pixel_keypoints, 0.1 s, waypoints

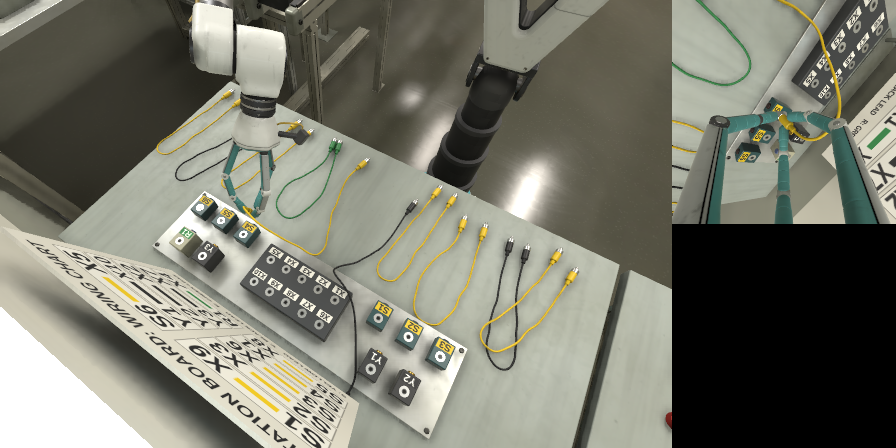R -175 -33 684, -20 79 58, -40 47 -78, 16, tips 0 -17 200, 11 6 202, -11 6 202. Base. Camera 688, -2 -46 -89

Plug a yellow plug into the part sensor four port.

R410422526407495502400501517t500500500i492499498m508499498 B501499500
